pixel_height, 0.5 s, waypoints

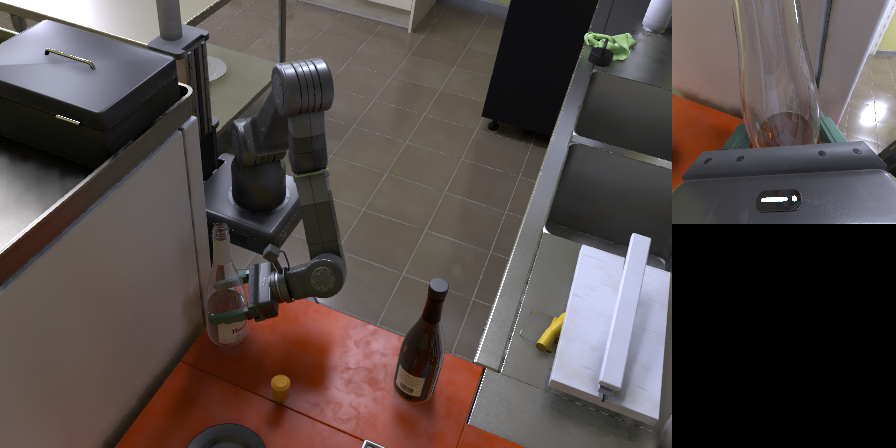R -169 1011 858, -94 34 -6, -6 0 100, 79. Camera 1106, 4 68 74, 100 -7 0

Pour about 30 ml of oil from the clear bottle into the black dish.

R219288137504498499490
